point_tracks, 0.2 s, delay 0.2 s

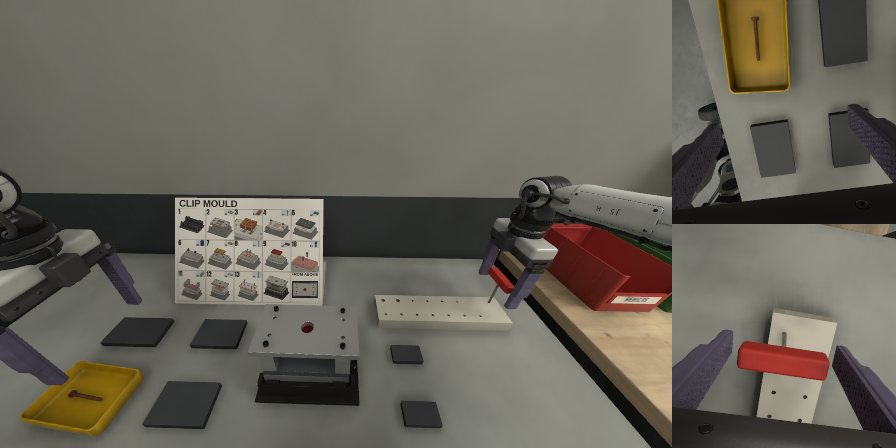R 414 159 576, 0 86 51, 0 51 -86, 102. L -400 182 378, 0 86 52, 3 -52 86, 128. Base. Camera 527, 0 -86 -51
0: (515.2, 247.4, 0.514)
1: (482.7, 268.5, 0.628)
2: (512.2, 304.5, 0.523)
10: (51.3, 279.0, 0.316)
11: (133.1, 295.8, 0.441)
12: (48.9, 379.4, 0.315)
base: (0.000, 0.000, 0.000)

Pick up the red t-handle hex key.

0: (515.2, 248.3, 0.515)
1: (486.6, 274.2, 0.613)
2: (506.2, 298.4, 0.542)
10: (51.2, 278.9, 0.316)
11: (133.1, 295.7, 0.441)
12: (48.8, 379.4, 0.315)
